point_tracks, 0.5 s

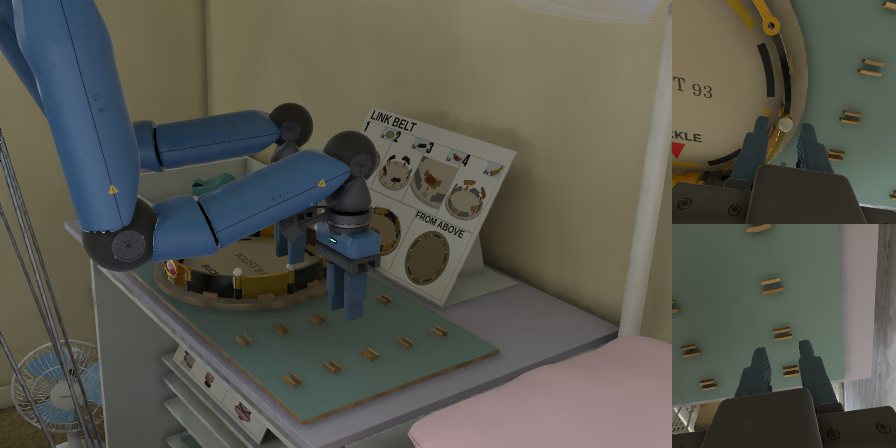R 14 119 1231, -2 94 35, 56 30 -77, 30. L -79 49 1457, -2 94 34, 57 29 -77, 30. Base. Camera 648, 2 -94 -34
0: (346.9, 227.8, 1.189)
1: (335.0, 298.5, 1.250)
2: (354.6, 311.3, 1.212)
10: (289.1, 185.1, 1.416)
11: (296.7, 256.1, 1.438)
12: (281.5, 246.9, 1.476)
base: (0.000, 0.000, 0.000)

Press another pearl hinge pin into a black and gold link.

0: (346.8, 227.8, 1.190)
1: (334.9, 298.5, 1.250)
2: (354.5, 311.2, 1.212)
10: (273.7, 173.7, 1.460)
11: (281.1, 242.8, 1.482)
12: (266.8, 234.1, 1.520)
